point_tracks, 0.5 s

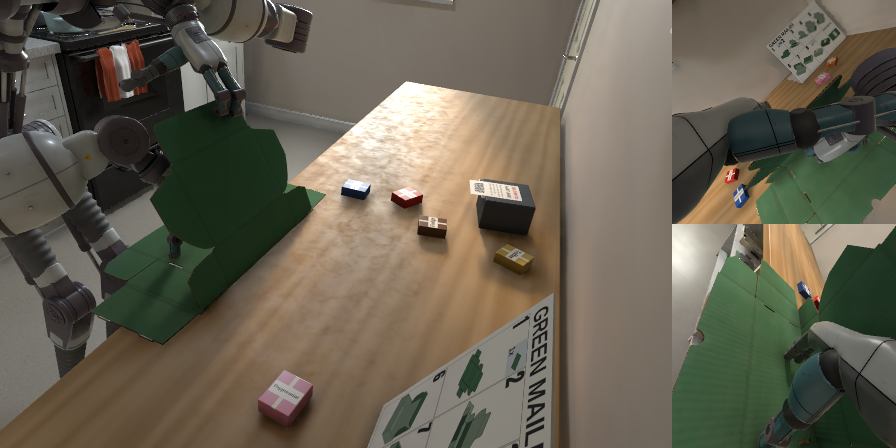R -254 29 958, 16 95 27, 78 -29 55, 119, tips 22 -14 152, 29 123 156, 6 130 155. L -250 -218 945, 2 86 52, -75 -33 58, 75, tips 150 -8 72, 33 -102 130, 7 -105 138. Base. Camera 1416, 7 -85 -52
0: (193.8, 179.4, 0.926)
1: (174.8, 248.8, 0.920)
2: (239.3, 227.5, 0.996)
3: (0.022, -0.014, 0.152)
4: (0.029, 0.123, 0.156)
5: (0.006, 0.130, 0.155)
10: (198.4, 49.3, 0.883)
11: (194.9, 108.2, 0.972)
12: (223.4, 117.6, 0.917)
13: (0.150, -0.008, 0.072)
14: (0.033, -0.102, 0.130)
15: (0.007, -0.105, 0.138)
base: (0.000, 0.000, 0.000)

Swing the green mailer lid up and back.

0: (194.3, 181.6, 0.928)
1: (177.5, 249.5, 0.924)
2: (235.6, 231.3, 0.994)
4: (0.031, 0.114, 0.157)
5: (0.006, 0.131, 0.155)
10: (208.3, 46.2, 0.870)
11: (203.9, 106.1, 0.959)
12: (233.2, 115.5, 0.905)
14: (0.033, -0.101, 0.130)
